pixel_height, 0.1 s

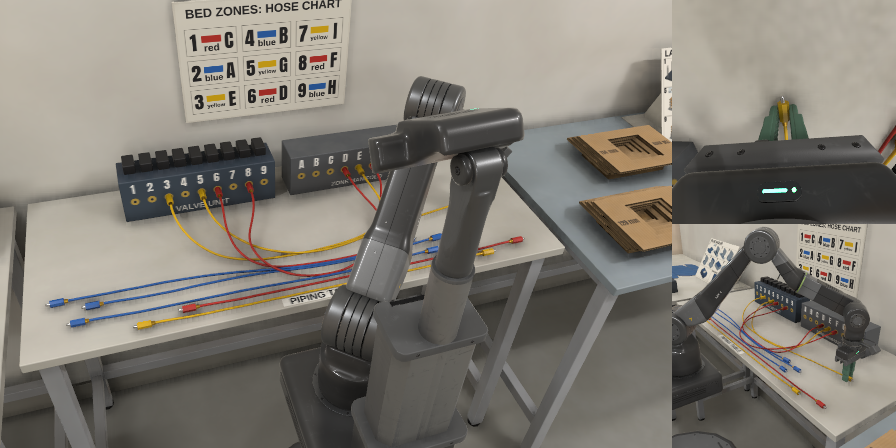R 403 993 1290, 0 100 0, 43 0 -90, 15. Base. Camera 1006, 4 65 76, 100 -6 0

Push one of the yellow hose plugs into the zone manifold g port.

R465194032500500500485 B500500500
